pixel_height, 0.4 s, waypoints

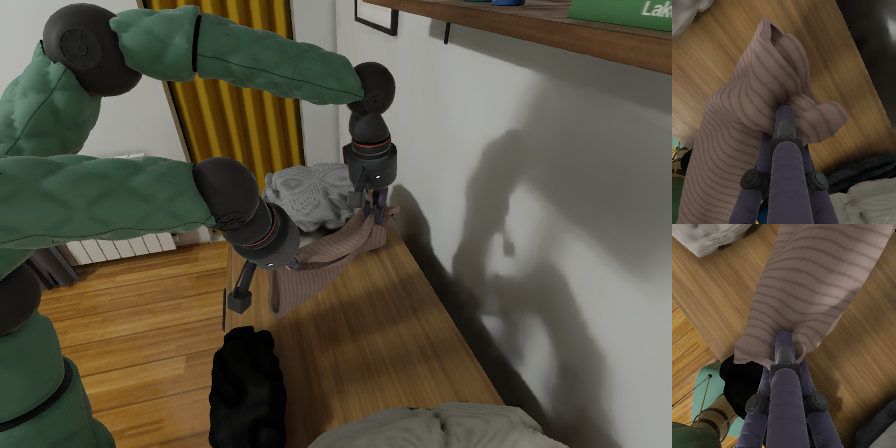R -86 396 437, 16 85 50, 97 -22 6, 10. L 62 388 552, 7 99 10, 99 -9 12, 12. Camera 645, -2 59 81, 100 3 0

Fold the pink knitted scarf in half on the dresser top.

R278214303530483495497 L349166321500482509495
